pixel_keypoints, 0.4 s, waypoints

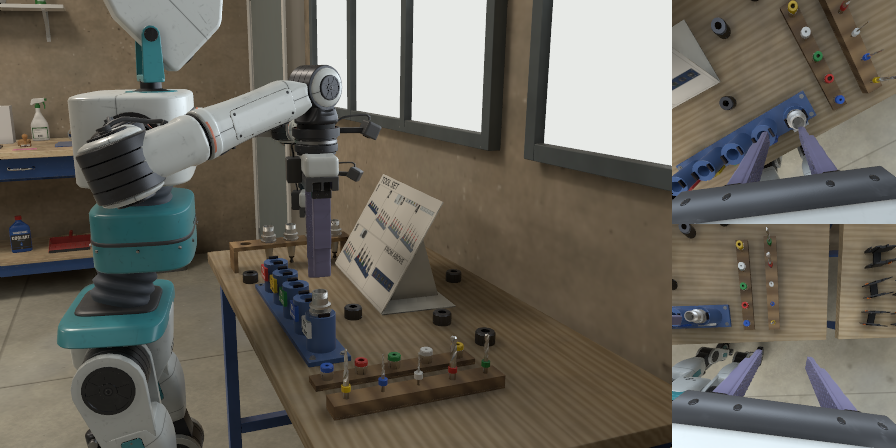R -27 54 997, 1 97 24, 15 24 -96, 80. L -41 87 1338, 1 97 24, -6 24 -97, 54. Base. Camera 580, -1 -97 -24

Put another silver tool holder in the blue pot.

R480436500478538500486566500 L462436593462521594464509589 B500500500
